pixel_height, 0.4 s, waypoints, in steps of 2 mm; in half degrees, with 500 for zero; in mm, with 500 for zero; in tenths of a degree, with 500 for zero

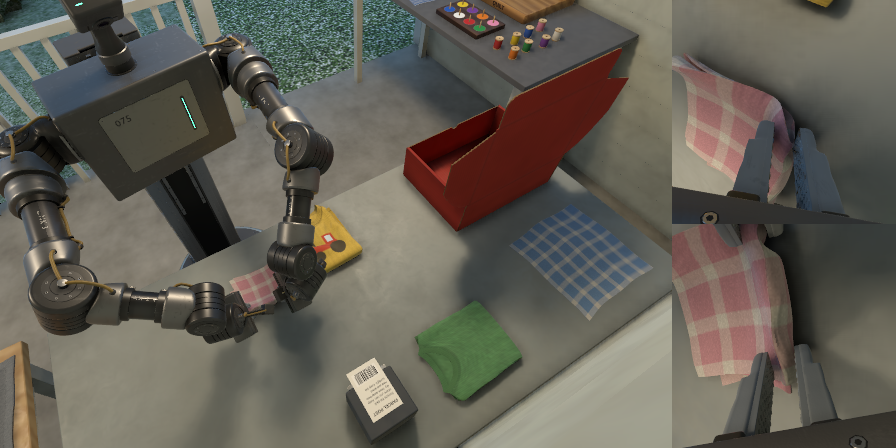R -278 968 405, 0 88 48, 44 43 -79, 18. L -191 969 454, -42 87 24, 45 43 -78, 17. Base. Camera 1777, -4 82 58, 100 5 0

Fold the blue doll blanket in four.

R249313405481500489516 L283295406481500489519 B500500500
